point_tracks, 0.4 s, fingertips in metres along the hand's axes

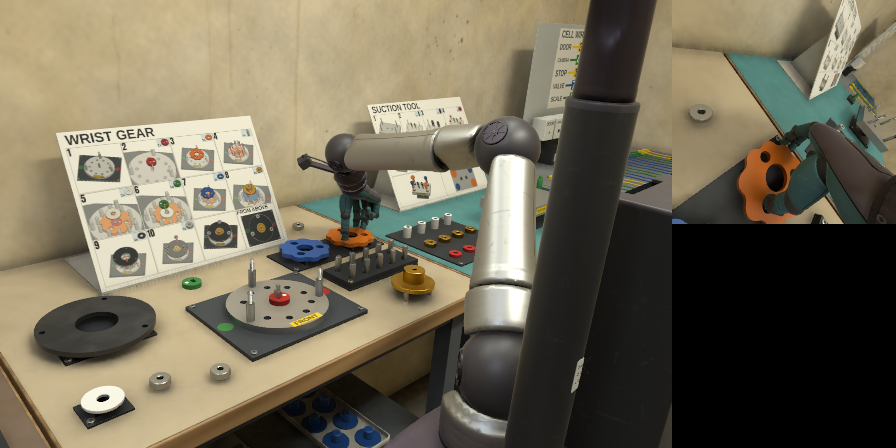R 39 16 1315, -4 94 35, 40 -30 87, 72, tips 15 2 124, 24 89 125, 6 88 125, -10 40 64, -21 40 58. Base. Camera 1338, 5 -94 -34
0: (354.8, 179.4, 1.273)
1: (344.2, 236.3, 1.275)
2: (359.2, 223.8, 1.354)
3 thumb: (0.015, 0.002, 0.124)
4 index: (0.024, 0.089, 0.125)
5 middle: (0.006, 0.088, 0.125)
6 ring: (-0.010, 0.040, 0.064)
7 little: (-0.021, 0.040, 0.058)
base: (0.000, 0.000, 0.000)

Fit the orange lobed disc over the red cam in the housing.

0: (354.8, 175.6, 1.270)
1: (346.0, 231.6, 1.279)
2: (358.0, 221.2, 1.345)
3 thumb: (0.016, 0.030, 0.123)
4 index: (0.023, 0.075, 0.125)
5 middle: (0.006, 0.078, 0.124)
6 ring: (-0.010, 0.040, 0.060)
7 little: (-0.021, 0.040, 0.055)
